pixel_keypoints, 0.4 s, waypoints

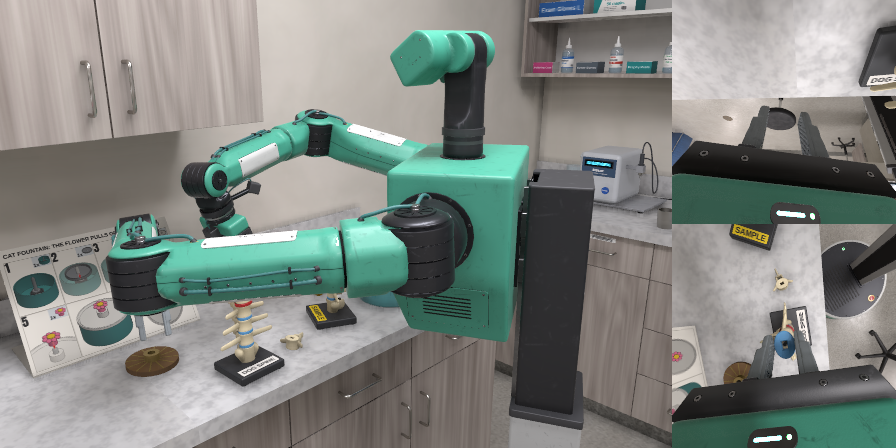R -205 84 1240, 27 82 50, 70 19 -68, 26. L -364 218 1154, 22 96 -15, 90 -14 41, 38. Base. Camera 679, -3 -96 -28

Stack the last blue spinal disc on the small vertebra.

R385492501400558500411564503 L310573500334655500305664500 B500500500
